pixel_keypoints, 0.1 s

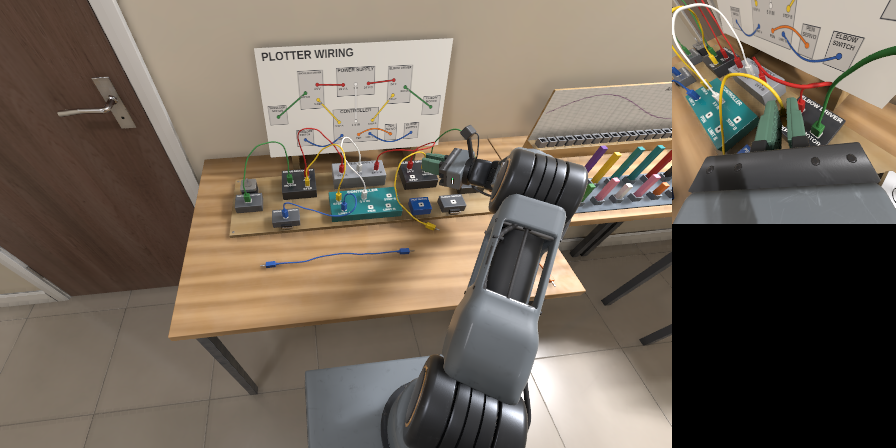R 248 -164 870, -78 -30 55, 58 -68 45, 11. Base. Head -7 52. Camera 693, 0 -62 -78

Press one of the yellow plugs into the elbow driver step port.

R626426524581412524584406519 B500500500
